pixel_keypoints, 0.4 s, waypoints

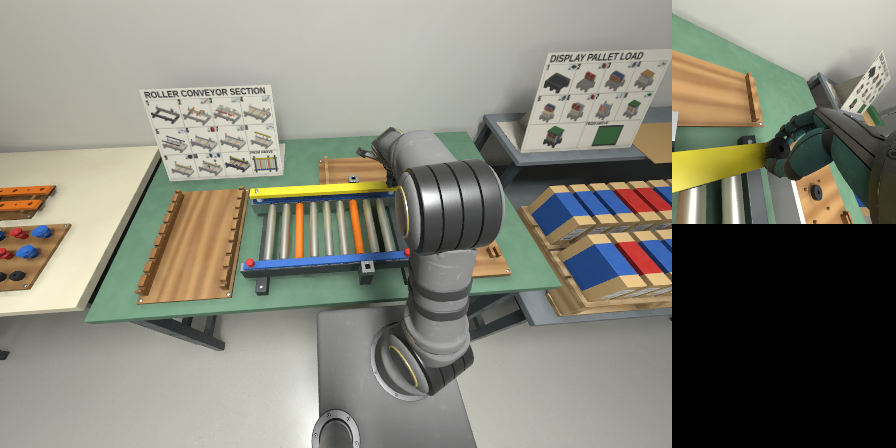R 172 -129 732, -3 57 82, 68 -59 44, 26, tips 13 21 104, 21 60 105, 5 60 105. Base. Camera 1466, 0 -57 -82

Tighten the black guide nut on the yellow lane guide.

R565385500551433517561435485t502515496i498492499m500490497 B500500500
